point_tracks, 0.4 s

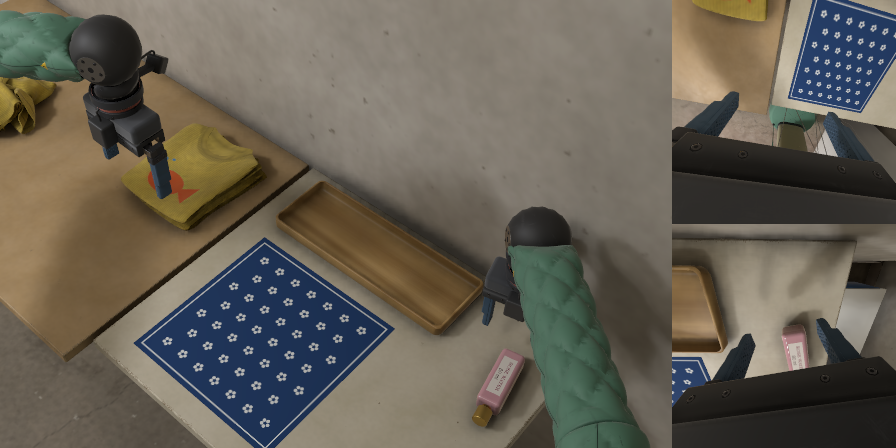R 276 158 1314, 1 66 75, 88 34 -32, 80. L -287 -79 1233, 1 67 75, 74 50 -46, 110. Camera 1156, -1 -66 -75
0: (527.0, 278.0, 1.224)
1: (484.3, 314.1, 1.330)
2: (546.4, 338.9, 1.298)
10: (119.0, 103.5, 1.144)
11: (164.7, 189.5, 1.204)
12: (107.7, 147.1, 1.263)

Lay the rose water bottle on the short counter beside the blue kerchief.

0: (515.6, 311.0, 1.225)
1: (473.9, 343.2, 1.331)
2: (534.5, 371.3, 1.297)
10: (118.8, 103.7, 1.143)
11: (164.6, 189.7, 1.203)
12: (107.5, 147.1, 1.262)
